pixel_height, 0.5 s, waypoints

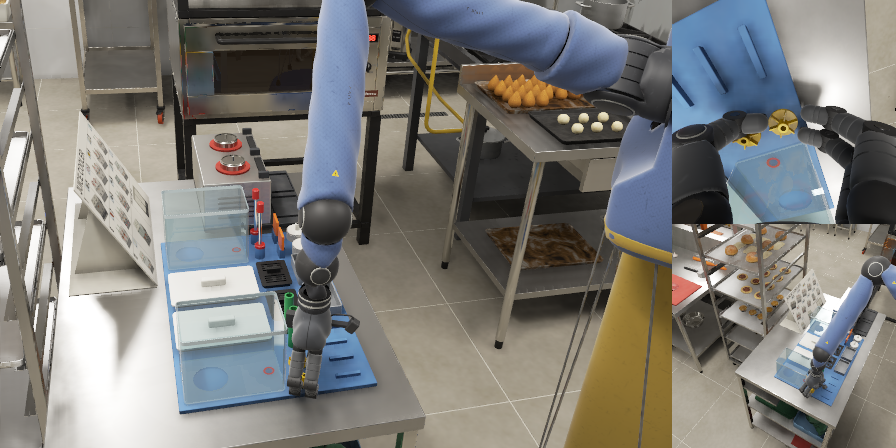R 5 981 1058, -2 100 -1, -16 -2 -99, 36, tips 0 -30 158, 15 29 160, -15 28 160. Base. Camera 1000, 3 51 86, 100 -6 0

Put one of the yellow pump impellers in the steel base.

R308381011500500500490t500507500i500492499m500495500 B500500500
